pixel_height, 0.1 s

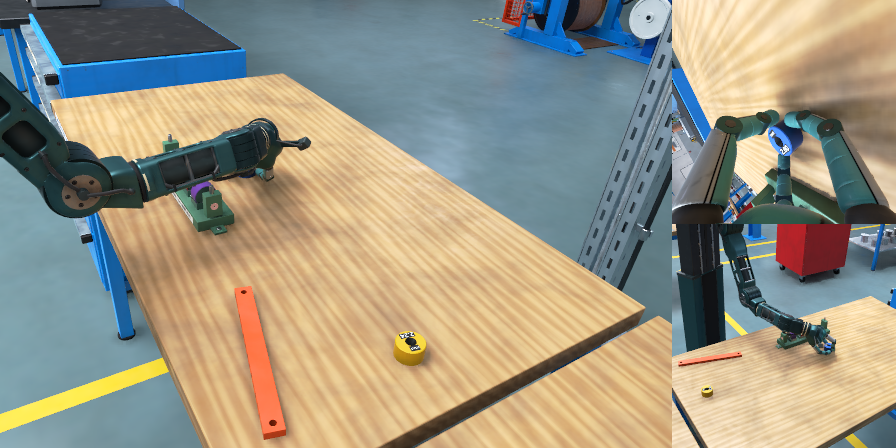R -136 531 1050, -10 74 66, -40 58 -71, 42, tips 0 -16 152, 8 5 152, -54 31 153. Base. Camera 551, 3 54 84, 100 -6 0

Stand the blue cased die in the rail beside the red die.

R256166019500500500475t500506500i500500500m516490500 B500500500
